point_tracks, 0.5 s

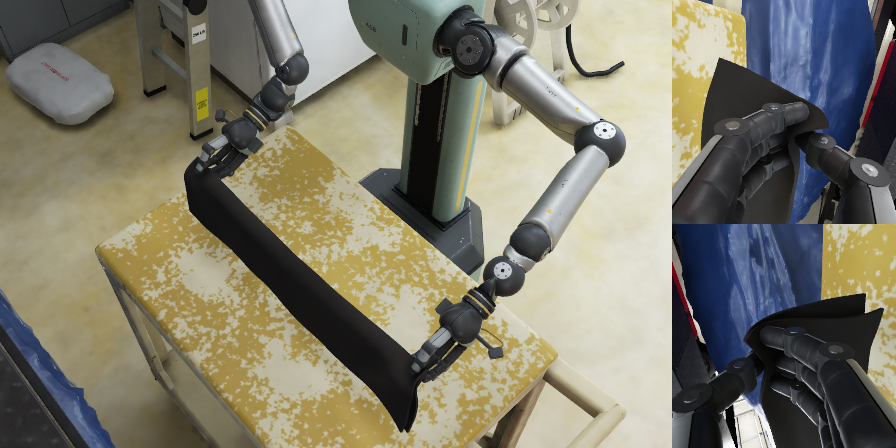R -287 -115 1715, -68 73 -6, 29 35 89, 3, tips 0 -22 144, 23 -9 142, 0 -1 145, -23 -7 143. L 153 266 1427, -68 73 -8, -27 -35 -89, 2, tips 0 17 144, 23 9 142, 0 -3 147, -23 2 145. Camera 2355, -1 -59 -81
0: (242.2, 131.6, 1.723)
1: (202.6, 168.8, 1.705)
2: (207.2, 173.1, 1.725)
3: (0.000, -0.022, 0.144)
4: (0.023, -0.009, 0.142)
5: (0.000, -0.001, 0.145)
6: (-0.023, -0.007, 0.143)
10: (462.2, 319.8, 1.437)
11: (417.2, 366.7, 1.417)
12: (419.4, 369.0, 1.437)
13: (0.000, 0.017, 0.144)
14: (0.023, 0.009, 0.142)
15: (0.000, -0.003, 0.147)
16: (-0.023, 0.002, 0.145)

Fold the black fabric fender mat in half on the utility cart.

0: (242.2, 131.5, 1.723)
1: (202.9, 169.0, 1.706)
2: (206.8, 172.7, 1.724)
3: (0.000, -0.001, 0.135)
4: (0.023, -0.012, 0.140)
5: (0.000, -0.012, 0.140)
6: (-0.023, -0.012, 0.140)
10: (462.2, 319.9, 1.436)
11: (417.4, 366.9, 1.418)
12: (419.3, 369.0, 1.436)
13: (0.000, -0.004, 0.135)
14: (0.023, 0.011, 0.141)
15: (0.000, 0.011, 0.141)
16: (-0.023, 0.009, 0.141)
